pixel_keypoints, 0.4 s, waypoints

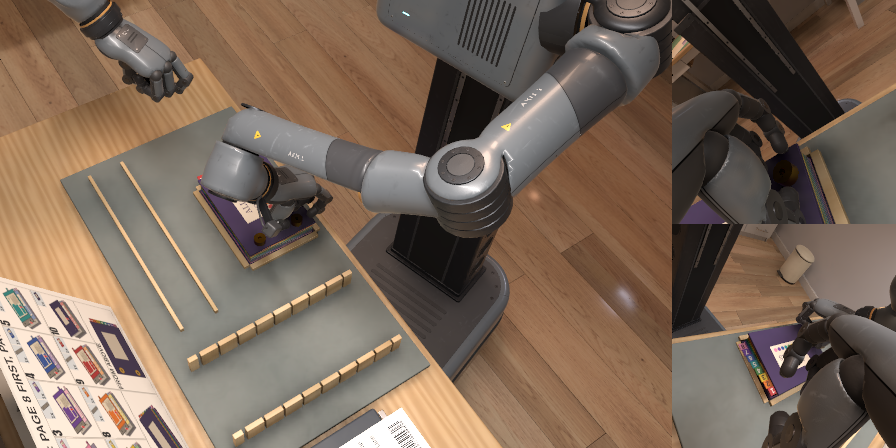R -289 -215 1228, -6 56 83, 93 33 -15, 18, tips 17 22 108, 26 70 109, 6 44 75, -13 40 66. L -65 -8 1262, -5 55 84, -77 51 -38, 18, tips 17 -22 108, 26 -70 109, 6 -43 74, -13 -41 66. Camera 1091, 6 -56 -83

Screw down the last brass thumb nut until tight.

R310215500312296500331304500t500500500i500500500m500500500r500500500 L459428498453507495463477502t500500500i500500500m500500500r500500500
